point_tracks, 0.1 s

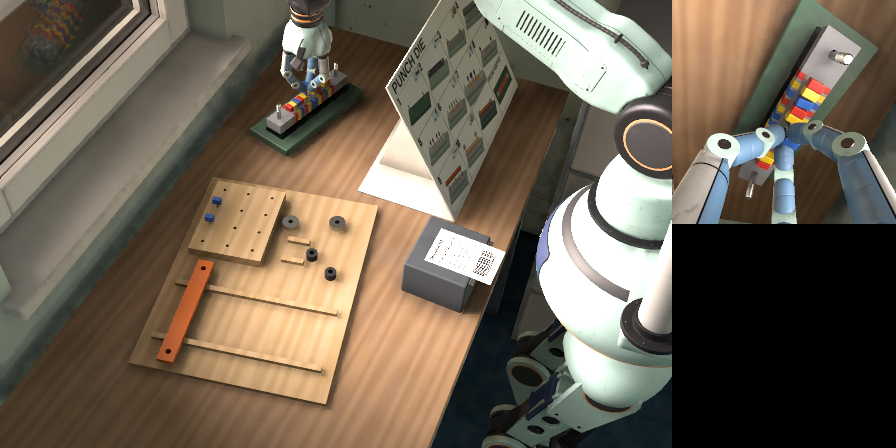R -54 -275 1642, -1 66 75, -76 -49 42, 5, tips 0 -8 146, 10 6 146, -10 6 146. Base. Camera 1149, 1 -66 -75
0: (306.4, 31.6, 1.552)
1: (312.3, 85.3, 1.636)
2: (302.7, 79.9, 1.647)
3: (0.000, -0.008, 0.146)
4: (0.010, 0.006, 0.146)
5: (-0.010, 0.006, 0.146)
base: (0.000, 0.000, 0.000)

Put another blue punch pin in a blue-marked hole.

0: (306.5, 31.5, 1.551)
1: (311.4, 84.7, 1.637)
2: (303.8, 80.4, 1.646)
3: (0.000, -0.006, 0.145)
4: (0.002, 0.005, 0.142)
5: (-0.002, 0.004, 0.142)
